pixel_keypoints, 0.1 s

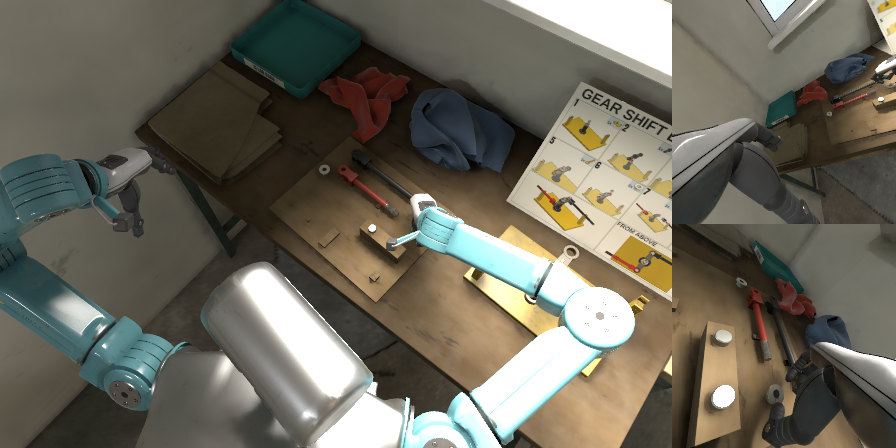R 183 7 1093, 7 45 89, 0 -89 45, 22, tips 16 22 106, 17 73 108, 6 44 74. L -297 -42 793, 6 45 89, -24 87 -43, 96, tips 15 12 123, 21 -106 124, 4 -106 125. Base. Camera 1830, -5 -45 -89

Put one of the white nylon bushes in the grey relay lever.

R583468507579517508578496505t500500500i500500500m500500500 L284397500 B500500500
